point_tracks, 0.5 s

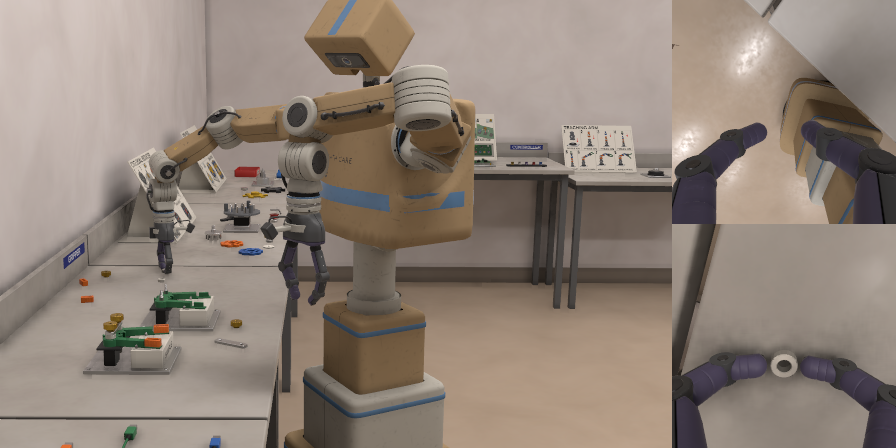R -479 137 2382, -1 98 19, 40 18 -90, 24, tips 0 -21 130, 0 20 130. L -56 123 1487, 0 98 20, -69 -15 71, 27, tips 0 22 146, 0 -22 146. Base. Camera 602, 1 -98 -20
0: (163.1, 230.0, 2.359)
1: (162.6, 270.1, 2.402)
2: (166.0, 273.7, 2.362)
3: (0.000, -0.021, 0.130)
4: (0.000, 0.020, 0.130)
10: (302.8, 226.2, 1.463)
11: (294.1, 290.5, 1.504)
12: (312.0, 296.0, 1.470)
13: (0.000, 0.022, 0.146)
14: (0.000, -0.022, 0.146)
base: (0.000, 0.000, 0.000)

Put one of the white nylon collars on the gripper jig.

0: (163.2, 230.3, 2.360)
1: (163.0, 270.7, 2.399)
2: (165.8, 273.6, 2.366)
3: (0.000, -0.019, 0.130)
4: (0.000, 0.015, 0.130)
10: (302.8, 226.2, 1.463)
11: (294.0, 290.5, 1.504)
12: (312.1, 296.1, 1.470)
13: (0.000, 0.023, 0.146)
